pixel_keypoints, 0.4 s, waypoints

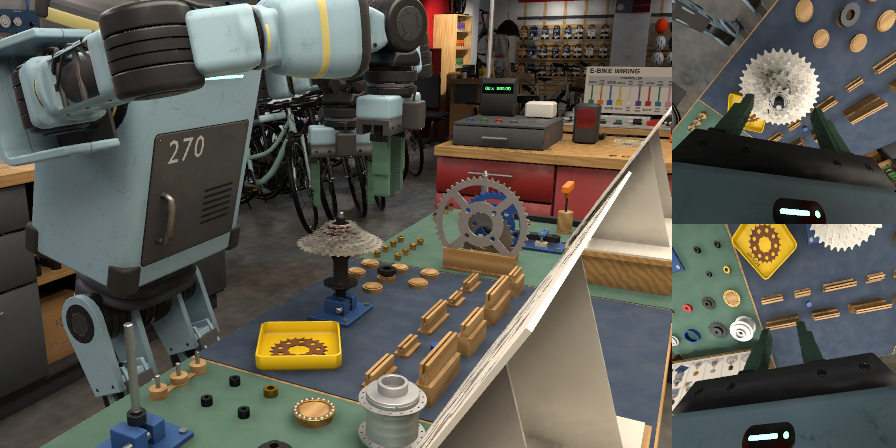R 72 -54 894, 0 97 26, 46 -24 86, 35. L 13 -44 1108, 1 97 26, 99 -4 11, 80. Camera 451, 0 -97 -26

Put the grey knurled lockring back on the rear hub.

R552306500542446495560433505 L518347533543448538491453527
